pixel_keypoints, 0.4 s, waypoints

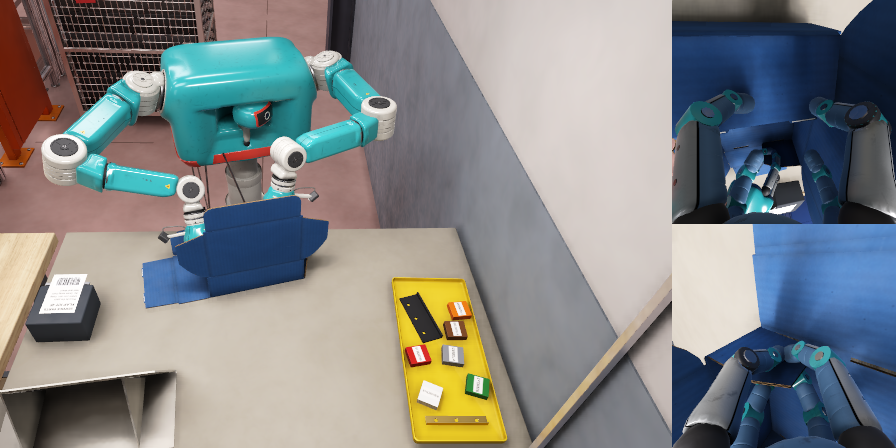R -333 119 1313, 15 97 20, 47 -24 85, 0, tips 0 -6 123, 7 0 122, 0 8 123, -7 0 122. L -158 22 1298, -21 88 43, 90 35 -28, 64, tips 0 39 123, 43 0 123, 0 -38 123, -38 0 123. Base. Camera 1061, 7 -71 -70

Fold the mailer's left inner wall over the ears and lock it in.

R362506506370574511373571506t500526480i467500470m500465467r533500470 L454444501462517500431498501t500502500i497500500m500498500r498500500 B500500500
